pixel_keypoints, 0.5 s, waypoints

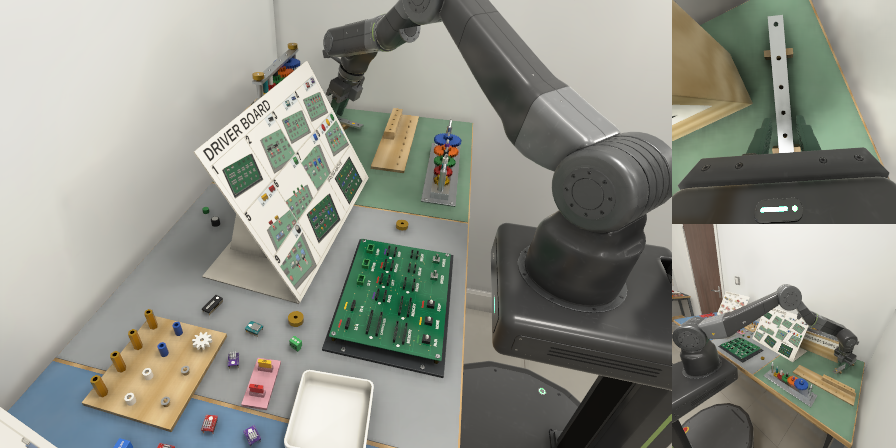R -1 -321 1281, -29 61 74, 57 -51 65, 34. Camera 1372, 1 -79 -62

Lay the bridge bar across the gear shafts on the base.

R512288506493344506504334506
